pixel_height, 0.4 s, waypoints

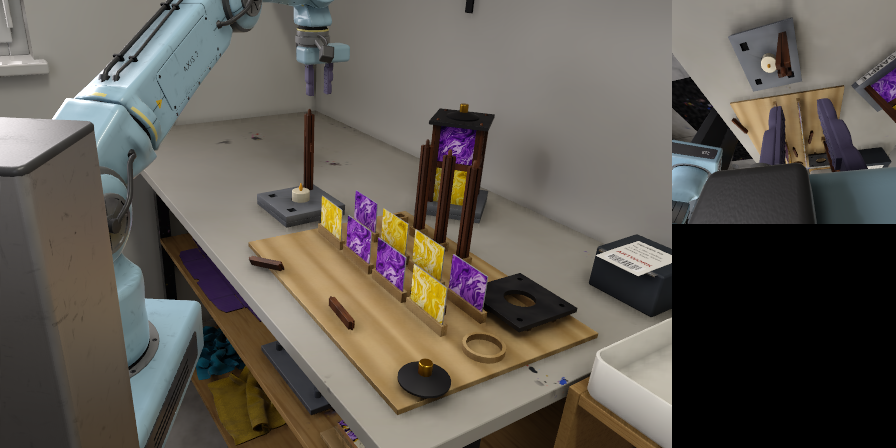R -40 250 1201, 1 100 1, 85 -1 52, 30. Base. Camera 504, 1 42 91, 100 -3 0

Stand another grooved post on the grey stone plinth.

R374104249499503501500 B500500500
